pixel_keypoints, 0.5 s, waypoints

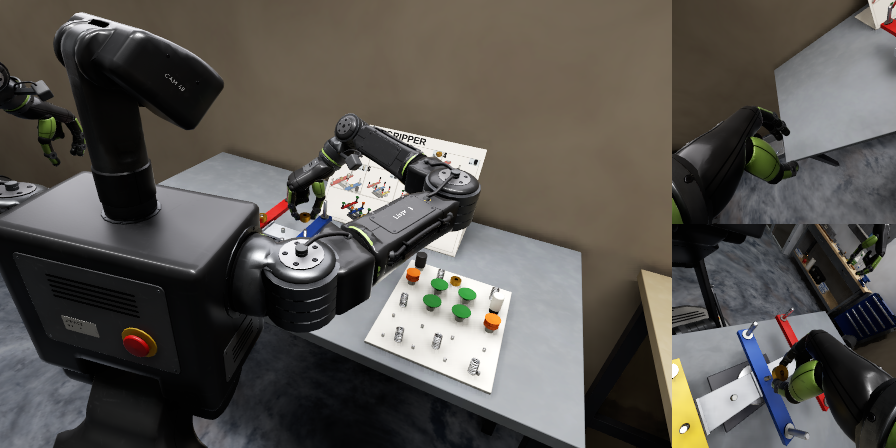R -74 -22 981, -6 85 53, -98 4 -18, 11, tips 15 28 124, 15 63 125, 6 45 63, -10 42 56, -22 42 51. L -591 -152 917, -6 85 53, -25 50 -83, 42, tips 15 -19 124, 23 -76 125, 6 -76 125, -10 -40 66, -21 -39 59. Base. Camera 660, 6 -85 -53

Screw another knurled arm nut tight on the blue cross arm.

R469422505472490504463490506t501512497i501488497m500500500r500500500l501499501 L215314500219404497243387503t500500500r500500500l500500500 B500500500
